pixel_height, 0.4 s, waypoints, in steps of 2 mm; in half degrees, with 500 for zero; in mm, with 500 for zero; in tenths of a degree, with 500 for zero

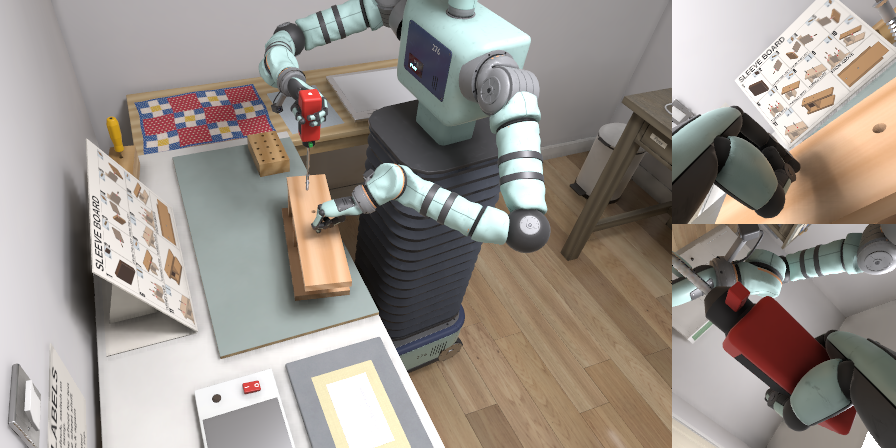R -34 617 925, -15 5 -99, 99 -5 -16, 6, tips 15 33 100, 18 54 102, 4 49 101. L 5 850 838, -36 93 -3, 87 35 34, 0, tips 18 -37 68, 14 -40 105, 5 -37 62. Base. Camera 1867, 3 70 71, 100 -5 0

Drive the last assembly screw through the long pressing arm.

R310133620501494499494t504527484i498482494m500499500 L319230507t500500500i500500501m500500500 B500500500
